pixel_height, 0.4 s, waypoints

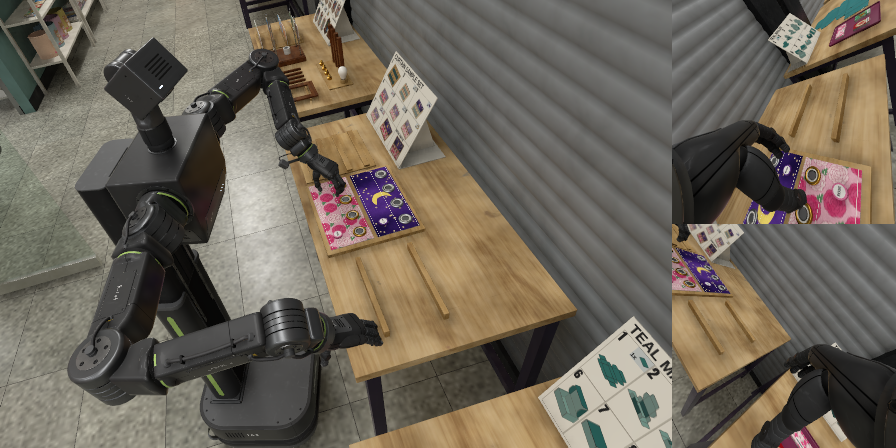R -74 738 428, 0 100 0, 85 0 53, 81, tips 13 -10 103, 18 89 104, 3 89 105, -11 90 102, -24 88 86. L -133 868 1031, 2 100 -1, -91 2 42, 48, tips 12 -9 104, 20 -69 105, 6 -70 105, -8 -34 55, -18 -33 50. Base. Camera 1065, -9 70 71, 99 13 0

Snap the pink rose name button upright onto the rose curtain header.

done
